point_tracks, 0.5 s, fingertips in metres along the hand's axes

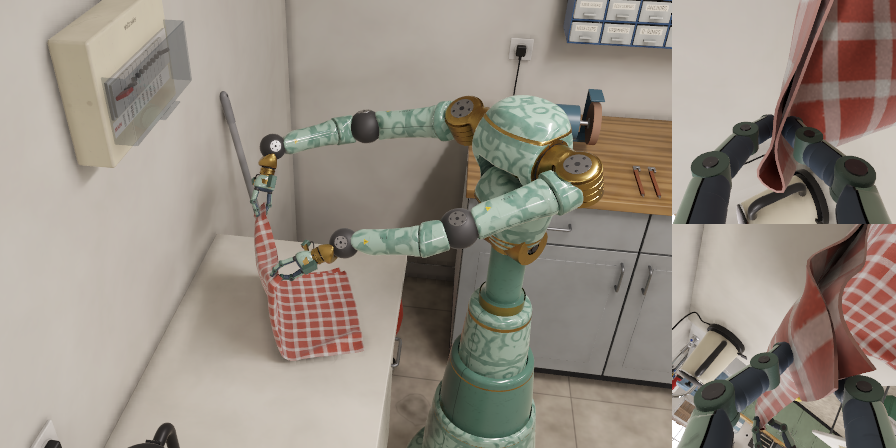R -196 -27 1803, -21 98 -4, 77 19 61, 0, tips 0 0 96, 0 9 99. L -133 116 1602, -88 43 20, 46 71 54, 0, tips 0 4 98, 0 -7 100. Camera 2169, -1 -81 -58
0: (267.5, 166.1, 1.807)
1: (254.1, 211.5, 1.797)
2: (260.7, 213.1, 1.809)
3 thumb: (0.000, 0.000, 0.096)
4 index: (0.000, 0.009, 0.099)
10: (322.6, 252.2, 1.577)
11: (277.9, 277.5, 1.607)
12: (273.4, 271.5, 1.596)
13 thumb: (0.000, 0.004, 0.098)
14 index: (0.000, -0.007, 0.100)

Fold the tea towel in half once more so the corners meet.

0: (267.8, 165.7, 1.807)
1: (254.4, 211.2, 1.796)
2: (261.0, 212.7, 1.808)
3 thumb: (0.000, 0.019, 0.083)
4 index: (0.000, -0.024, 0.075)
10: (323.4, 251.6, 1.577)
11: (278.7, 276.8, 1.607)
12: (274.2, 270.9, 1.596)
13 thumb: (0.000, -0.020, 0.082)
14 index: (0.000, 0.026, 0.075)
